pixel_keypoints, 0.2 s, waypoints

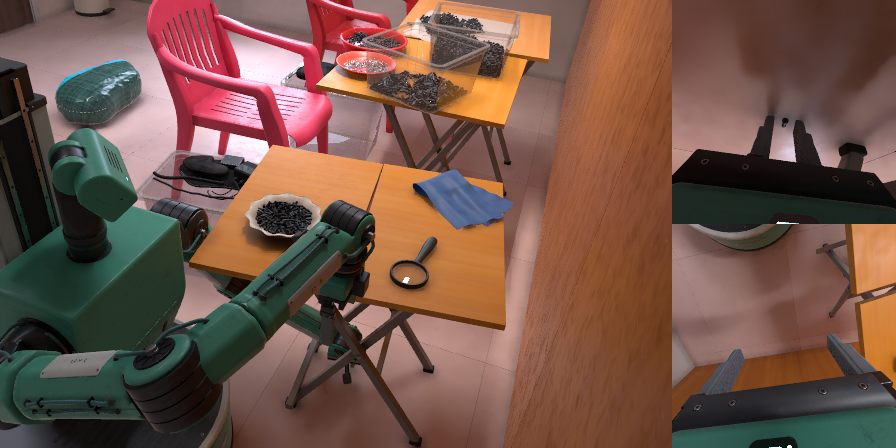R 6 172 1103, -6 81 58, 36 -53 77, 110. L 34 433 1865, 2 50 87, -98 -15 10, 26. Camera 1453, 6 -81 -58

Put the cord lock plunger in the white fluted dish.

R507563500489672500514605500 L510687500505703500515706500
